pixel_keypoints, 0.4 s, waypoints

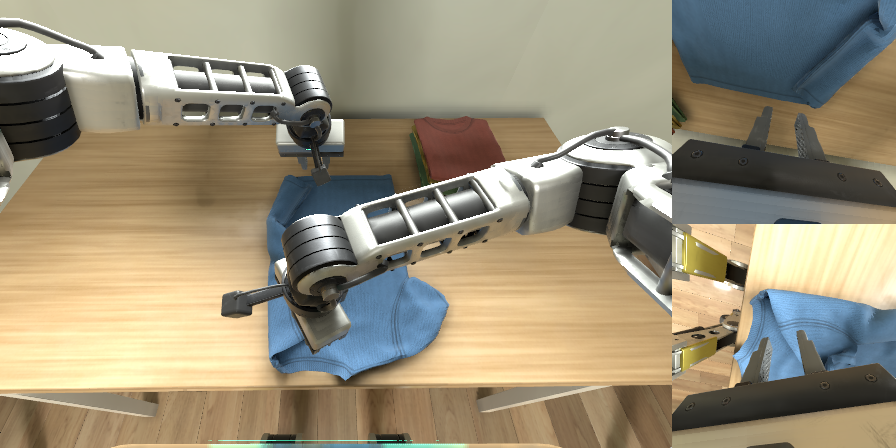R -45 148 459, -14 57 81, -49 -75 44, 34. L -42 -123 620, 0 23 97, -100 0 0, 31. Base. Head 0 54. Camera 1325, 0 -58 -81

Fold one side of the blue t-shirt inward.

R468603506474674505457627505 L465369522459413518485417515 B500500500
